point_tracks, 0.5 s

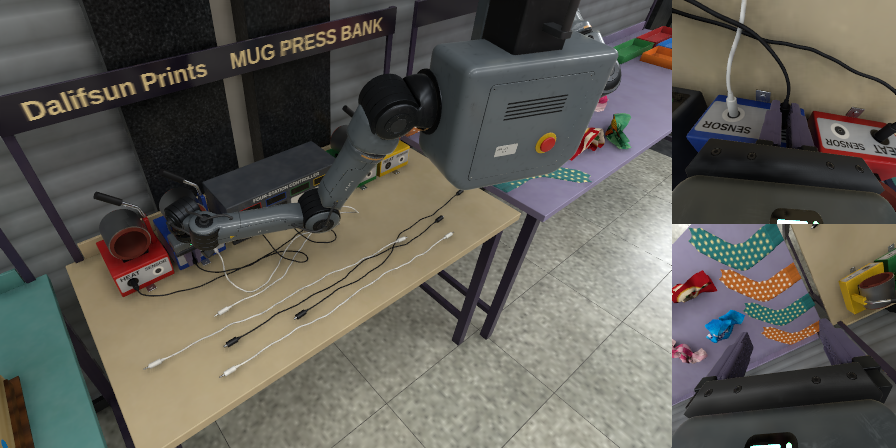R 550 -647 1381, 0 75 66, -95 19 -22, 94. L -410 99 1213, -15 60 78, -79 40 -46, 13. Base. Camera 1730, 0 -75 -66
0: (513.6, -15.9, 1.301)
1: (518.2, 23.8, 1.393)
2: (488.0, 26.9, 1.368)
10: (186.8, 233.1, 1.118)
11: (186.6, 260.0, 1.205)
12: (197.6, 254.9, 1.220)
base: (0.000, 0.000, 0.000)

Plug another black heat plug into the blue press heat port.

0: (513.4, -16.3, 1.302)
1: (517.9, 23.5, 1.394)
2: (487.8, 26.6, 1.368)
10: (185.3, 230.0, 1.125)
11: (187.2, 255.6, 1.215)
12: (193.9, 252.6, 1.224)
